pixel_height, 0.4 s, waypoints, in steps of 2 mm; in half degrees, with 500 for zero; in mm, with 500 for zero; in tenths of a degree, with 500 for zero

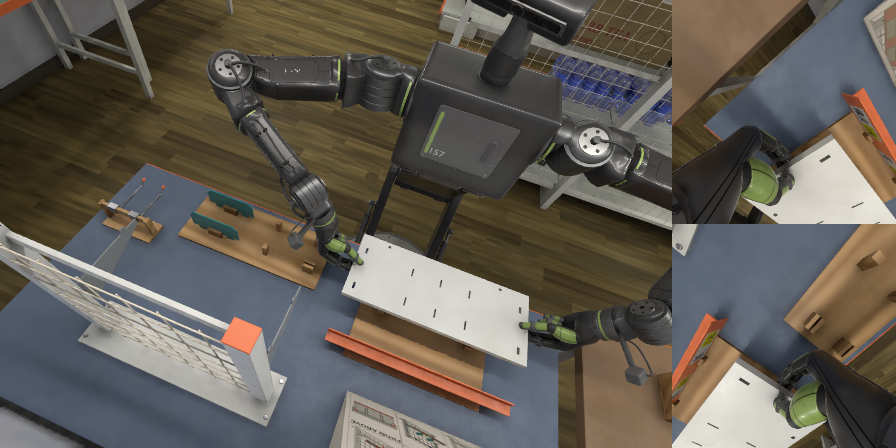R 132 734 386, 86 39 -33, -36 92 13, 7, tips 15 38 123, 24 59 125, 7 60 125, -10 43 56, -22 42 51. L 513 737 242, -86 40 33, -38 -92 13, 7, tips 14 -36 123, 24 -58 126, 7 -58 126, -10 -43 56, -22 -41 51. Base. Camera 1632, 9 83 56, 99 -11 0

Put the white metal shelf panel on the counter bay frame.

R358253476500500500493t502522490i498486495m498487494r500500500l501499501 L539324475500500500493t503477491i497515494m498515492r500500500l500500500 B500500500
